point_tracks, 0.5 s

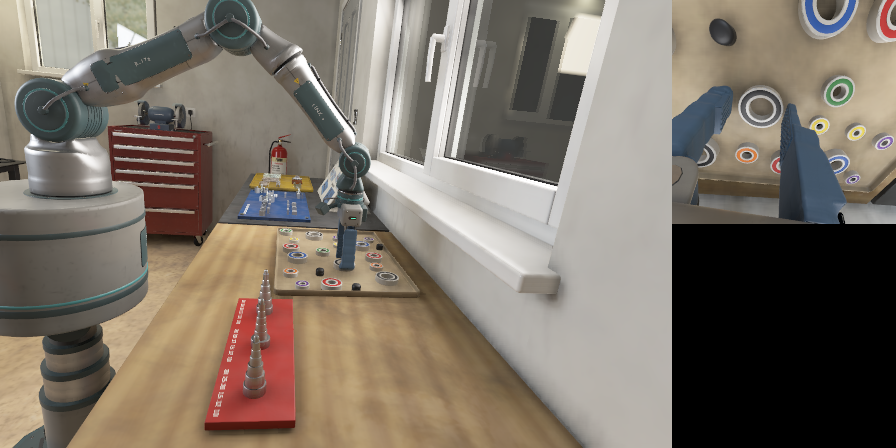R 18 79 939, -11 93 36, -12 -38 92, 61. Base. Camera 1156, 9 -96 -27
0: (347.3, 210.2, 0.895)
1: (344.1, 260.9, 0.902)
2: (339.7, 246.8, 0.976)
base: (0.000, 0.000, 0.000)

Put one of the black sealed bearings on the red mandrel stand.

0: (346.7, 214.4, 0.898)
1: (342.5, 261.2, 0.923)
2: (340.3, 253.9, 0.961)
